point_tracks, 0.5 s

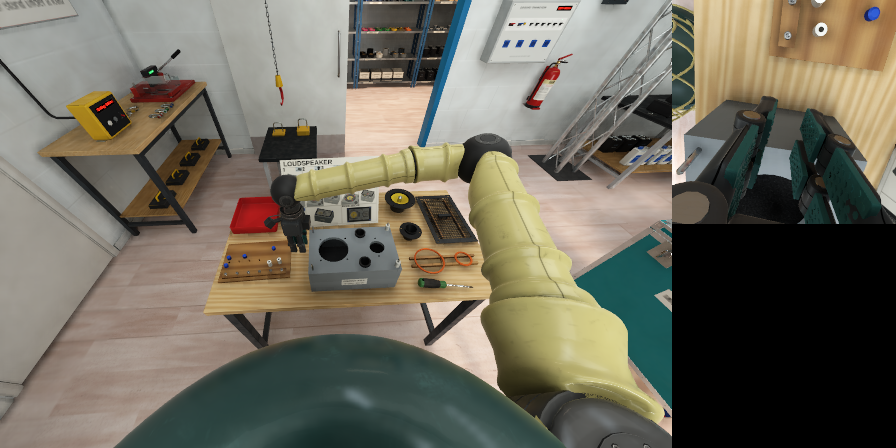R -127 68 765, 1 67 74, 7 -74 67, 24. Base. Head -5 48. Camera 782, 0 -67 -74
0: (292.6, 218.9, 0.676)
1: (296.8, 248.3, 0.750)
2: (299.1, 238.0, 0.780)
base: (0.000, 0.000, 0.000)
head: (-0.087, 0.838)

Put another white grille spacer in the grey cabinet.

0: (265.9, 230.0, 0.744)
1: (272.6, 255.7, 0.819)
2: (274.2, 246.0, 0.848)
head: (-0.086, 0.838)
